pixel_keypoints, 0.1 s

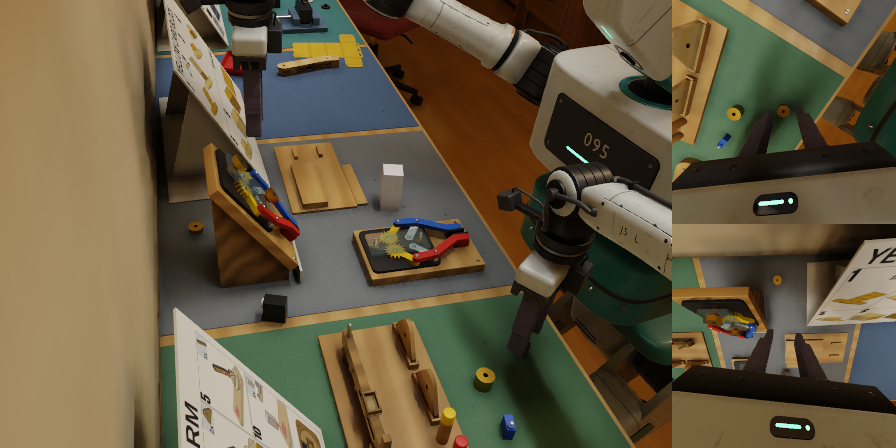R -132 -166 973, -5 77 63, -6 -64 77, 40. L 275 160 873, -5 77 63, 64 -46 61, 44. Base. Camera 700, 5 -77 -64

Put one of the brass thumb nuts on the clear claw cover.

R415240500 L709579505696648504676685505 B500500500
